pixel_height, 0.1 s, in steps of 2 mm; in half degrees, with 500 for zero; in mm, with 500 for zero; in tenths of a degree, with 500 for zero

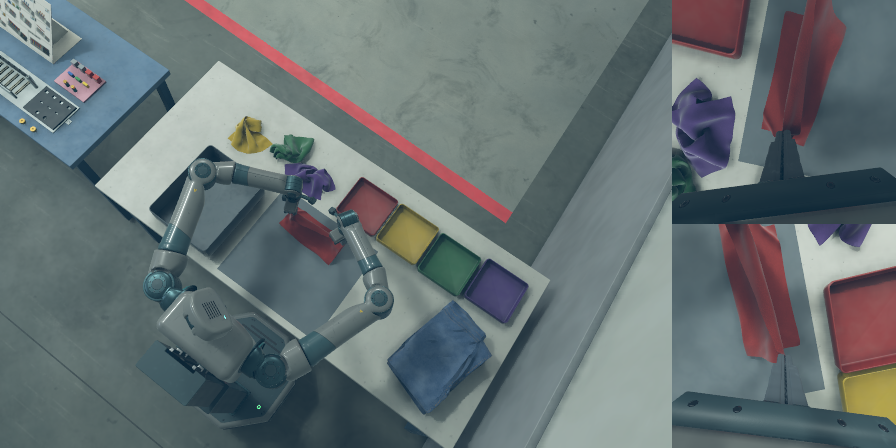R 134 2076 672, 0 100 0, 84 0 55, 1. L -77 2077 808, 0 100 0, -24 0 -97, 1. Base. Camera 2976, 5 94 34, 100 -5 0

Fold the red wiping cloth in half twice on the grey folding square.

R345239438501515499501 L296209438501485499501 B500500500
